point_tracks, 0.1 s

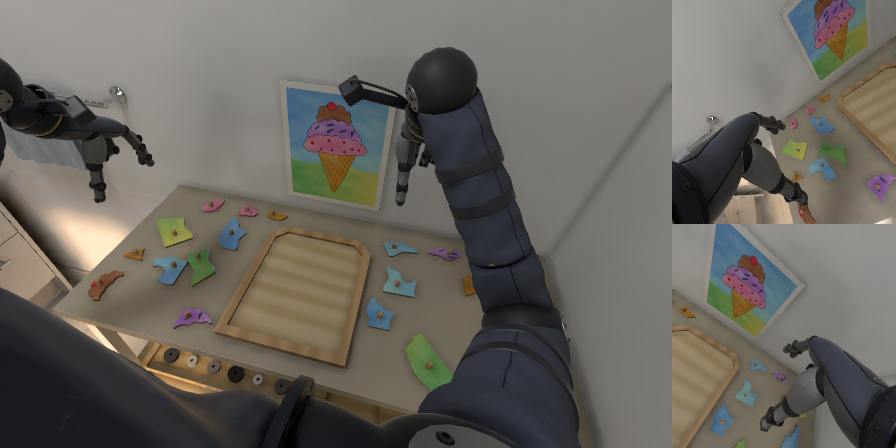R 117 -80 569, -4 73 68, 25 -66 71, 96, tips 15 -12 123, 24 105 124, 6 106 125, -10 40 66, -21 38 60. L -375 -85 587, -4 73 68, -25 66 -71, 96, tips 15 11 123, 24 -103 125, 6 -105 125, -10 -39 69, -21 -38 62. Base. Camera 656, 4 -73 -68
0: (417.9, 109.0, 0.487)
1: (399.8, 196.9, 0.528)
2: (406.5, 159.0, 0.611)
3: (0.015, -0.012, 0.123)
4: (0.024, 0.105, 0.124)
5: (0.006, 0.106, 0.125)
6: (-0.010, 0.040, 0.066)
7: (-0.021, 0.038, 0.060)
10: (91.4, 109.6, 0.505)
11: (98.1, 194.5, 0.546)
12: (144.6, 158.0, 0.629)
13: (0.015, 0.011, 0.123)
14: (0.024, -0.103, 0.125)
15: (0.006, -0.105, 0.125)
16: (-0.010, -0.039, 0.069)
17: (-0.021, -0.038, 0.062)
base: (0.000, 0.000, 0.000)

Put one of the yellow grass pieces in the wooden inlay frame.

0: (417.7, 108.9, 0.487)
1: (399.7, 196.8, 0.528)
2: (406.4, 158.9, 0.610)
4: (0.023, 0.106, 0.124)
7: (-0.021, 0.039, 0.061)
10: (97.0, 117.0, 0.523)
11: (106.1, 194.9, 0.571)
12: (145.5, 165.6, 0.638)
13: (0.015, -0.001, 0.124)
14: (0.024, -0.089, 0.125)
15: (0.006, -0.093, 0.125)
16: (-0.010, -0.040, 0.066)
17: (-0.021, -0.039, 0.059)
